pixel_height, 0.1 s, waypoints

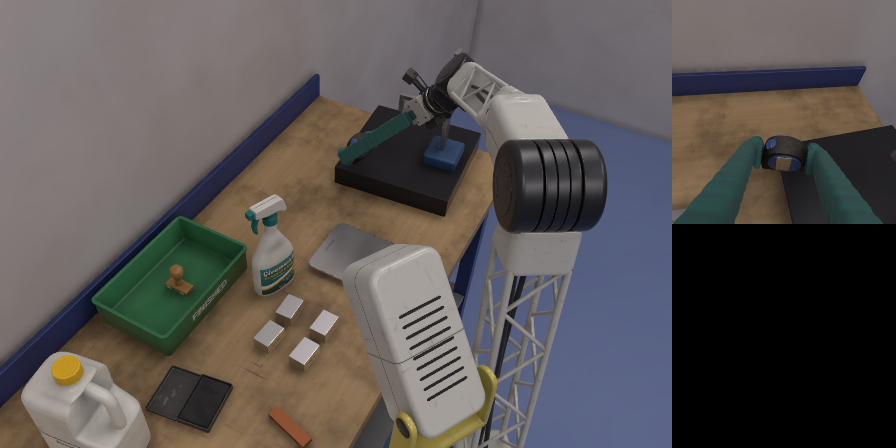R 83 1071 1348, -48 76 43, 68 1 73, 71. Camera 1224, 1 71 71, 100 -2 0

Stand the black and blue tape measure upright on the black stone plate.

R374136153500528499491
